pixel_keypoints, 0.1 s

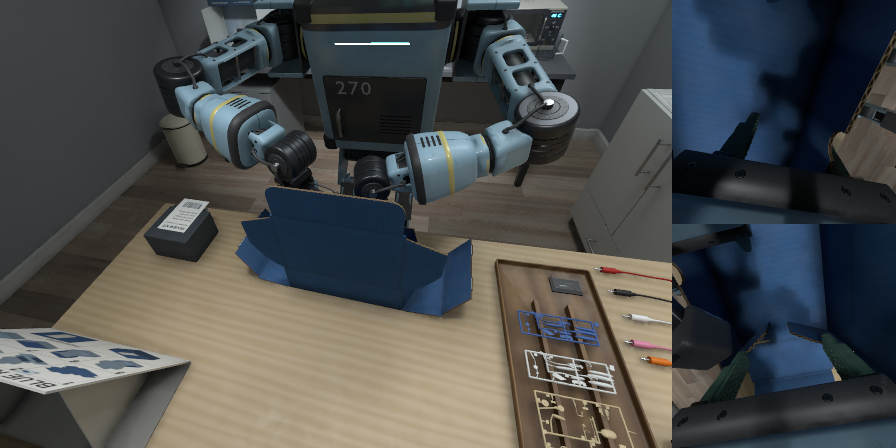R -67 29 718, 6 72 69, -26 68 -69, 94. L 84 58 773, 7 69 72, 27 -71 65, 63. Base. Camera 602, -7 -71 -70

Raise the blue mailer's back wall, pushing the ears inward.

R463461510480497511460554507 L534490508538519512530562509
